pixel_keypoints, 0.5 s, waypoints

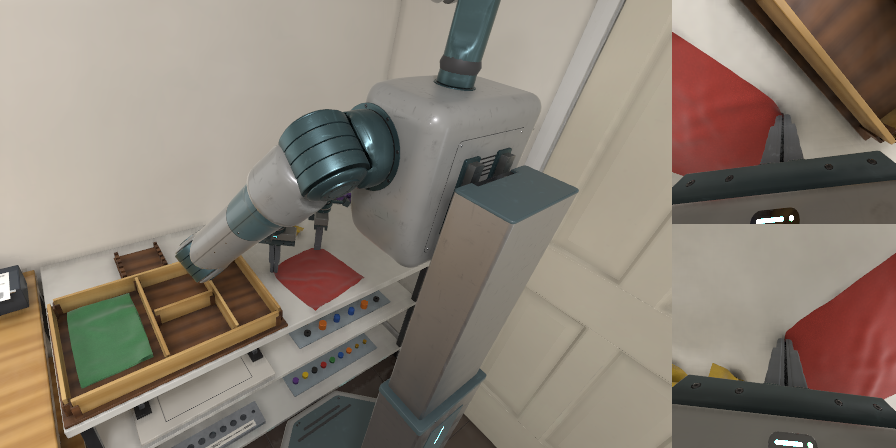R -70 83 1389, -12 82 55, 3 56 -83, 2. L -211 150 1258, -13 82 56, -99 -10 -7, 2. Base. Camera 855, 12 -82 -56

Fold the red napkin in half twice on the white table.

R484492501481528504481536497 L439521501434562501443563501 B500500500
